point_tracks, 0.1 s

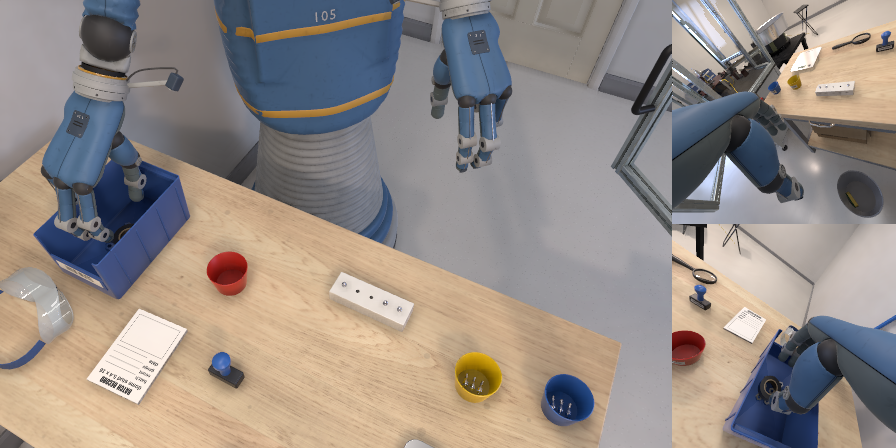R -409 -26 1015, 0 61 79, -46 71 -54, 75, tips 27 24 198, 42 125 200, 11 125 200, -18 65 107. L 231 -179 1071, 0 61 79, -29 -75 59, 125, tips 26 1 198, 41 -150 200, 11 -151 199, -18 -65 106. Camera 1761, 0 -61 -79
0: (92.9, 164.1, 0.920)
1: (132.4, 191.7, 1.041)
2: (97.9, 227.0, 0.989)
3: (0.027, 0.024, 0.198)
4: (0.042, 0.125, 0.200)
5: (0.011, 0.125, 0.200)
6: (-0.018, 0.065, 0.107)
10: (464.0, 82.2, 0.976)
11: (437.9, 108.7, 1.113)
12: (469.0, 157.4, 1.028)
13: (0.026, 0.001, 0.198)
14: (0.041, -0.150, 0.200)
15: (0.011, -0.151, 0.199)
16: (-0.018, -0.065, 0.106)

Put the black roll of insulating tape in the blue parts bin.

0: (85.8, 150.6, 0.895)
1: (127.3, 180.3, 1.015)
2: (91.8, 216.0, 0.964)
3: (0.027, 0.023, 0.199)
10: (464.0, 82.0, 0.976)
11: (437.8, 108.6, 1.113)
12: (469.0, 157.2, 1.028)
14: (0.042, -0.151, 0.199)
